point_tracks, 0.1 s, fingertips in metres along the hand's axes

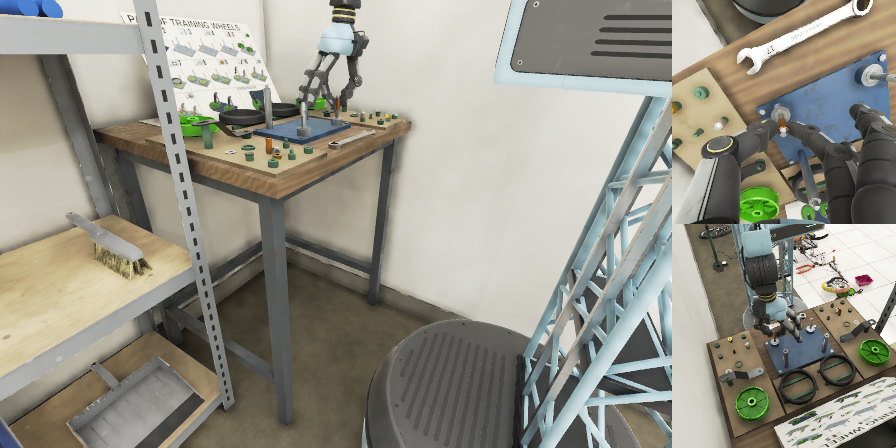R 4 -349 889, -8 88 46, -85 18 -49, 9, tips 0 -19 175, 30 94 176, 0 13 178, -30 95 177. Base. Camera 1012, 3 -87 -49
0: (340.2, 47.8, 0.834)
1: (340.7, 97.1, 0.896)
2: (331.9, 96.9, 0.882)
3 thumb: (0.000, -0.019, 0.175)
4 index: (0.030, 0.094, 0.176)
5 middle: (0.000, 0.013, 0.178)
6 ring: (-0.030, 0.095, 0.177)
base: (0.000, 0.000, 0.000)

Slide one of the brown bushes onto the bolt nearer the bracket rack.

0: (340.2, 47.7, 0.834)
1: (339.4, 97.0, 0.894)
2: (333.2, 96.9, 0.884)
3 thumb: (0.000, -0.017, 0.175)
5 middle: (0.000, 0.010, 0.177)
6 ring: (-0.030, 0.094, 0.177)
